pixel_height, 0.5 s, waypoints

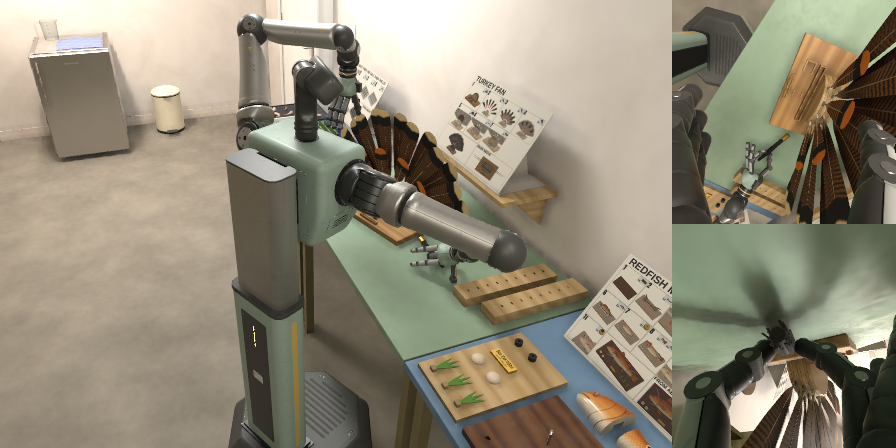R 363 1092 1486, -25 64 73, -97 -11 -24, 15, tips 0 -16 145, 23 92 138, 0 16 147, -23 84 142. L 47 703 1759, 0 100 -1, 57 0 82, 126, tips 0 76 145, 23 -74 147, 0 -74 147, -23 -74 147. Base. Camera 1120, 1 54 84, 100 -1 0

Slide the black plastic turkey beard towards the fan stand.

R433257023500500500485t500505499i500500500m500493498r500500500 L346117417500500500500 B500500500
